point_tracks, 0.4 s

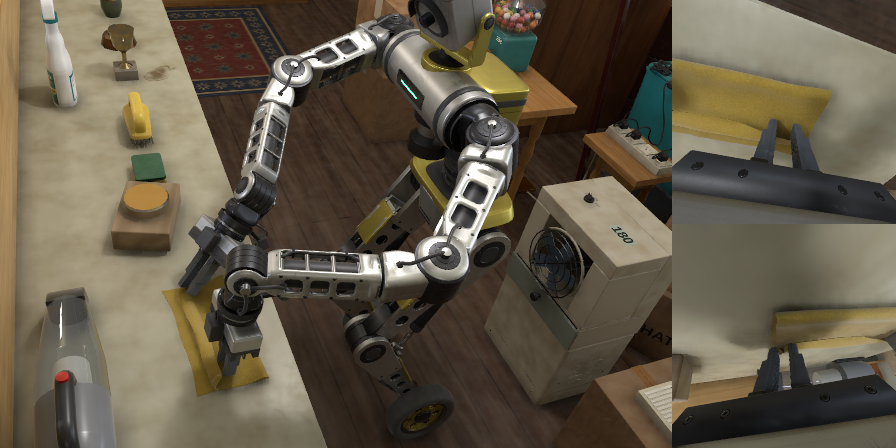R -269 113 1142, -59 81 6, 69 54 -49, 14. L -180 228 1026, -24 77 60, 40 64 -66, 20. Camera 883, 12 -75 -65
0: (226.5, 231.6, 1.135)
1: (183.5, 278.7, 1.151)
2: (194.2, 289.6, 1.134)
10: (236.9, 311.4, 0.954)
11: (229.7, 370.4, 1.013)
12: (222.6, 351.4, 1.039)

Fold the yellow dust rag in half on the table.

0: (226.6, 231.6, 1.135)
1: (184.3, 279.4, 1.150)
2: (193.6, 288.9, 1.135)
